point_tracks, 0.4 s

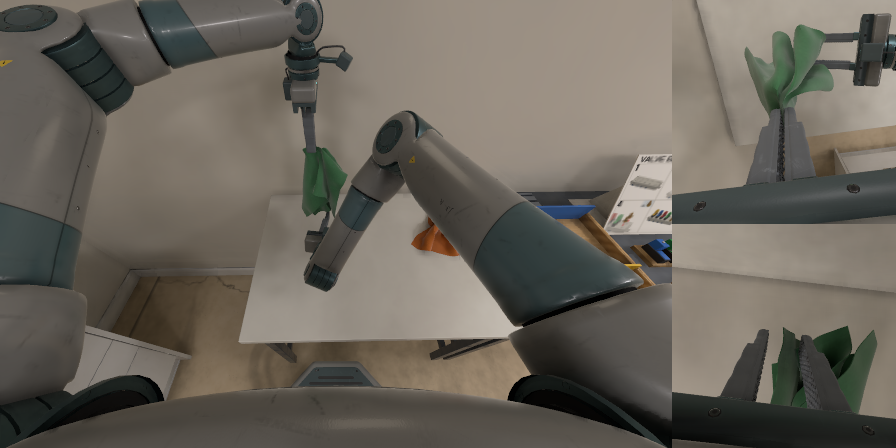R -5 -23 760, 12 -56 82, -99 -10 8, 35. L -66 -206 594, 0 61 79, 2 79 -61, 3. Base. Head 0 52. Camera 715, 0 -61 -79
0: (328.4, 237.9, 0.662)
1: (341.7, 216.9, 0.758)
2: (325.5, 215.3, 0.762)
10: (305.5, 97.6, 0.500)
11: (310.0, 147.9, 0.587)
12: (310.4, 142.9, 0.601)
base: (0.000, 0.000, 0.000)
head: (-0.001, 0.907)

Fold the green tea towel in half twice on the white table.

0: (328.9, 236.4, 0.671)
1: (341.7, 215.6, 0.767)
2: (325.7, 214.1, 0.771)
10: (305.2, 97.6, 0.499)
11: (309.8, 147.8, 0.587)
12: (310.2, 143.0, 0.601)
head: (0.000, 0.907)
